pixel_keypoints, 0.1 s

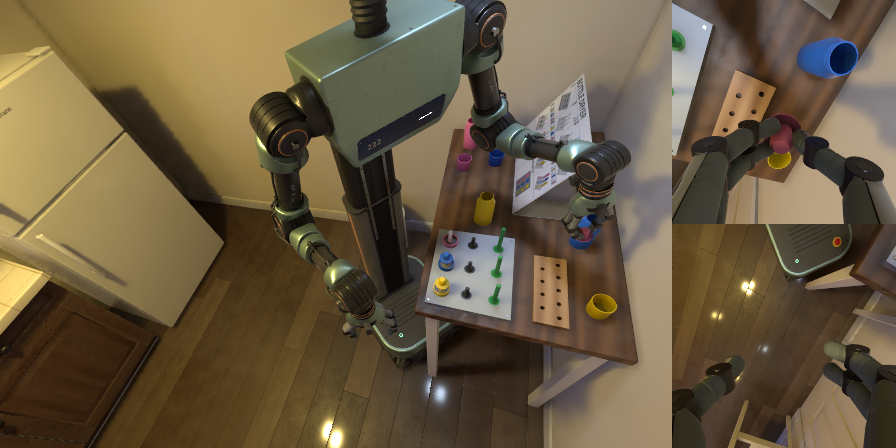R 93 276 846, 23 60 77, 96 -26 -8, 72, tips 0 -45 146, 12 44 146, -12 44 146. L 639 14 839, 39 60 70, 92 -29 -27, 11, tips 0 15 145, 12 -11 146, -12 -15 147. Base. Camera 994, -23 -60 -77

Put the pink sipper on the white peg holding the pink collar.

R526631500515664501553651500t500501500i500500500m500500500 L753462499750506501741509497t500489496i500505498m500510496 B501455500
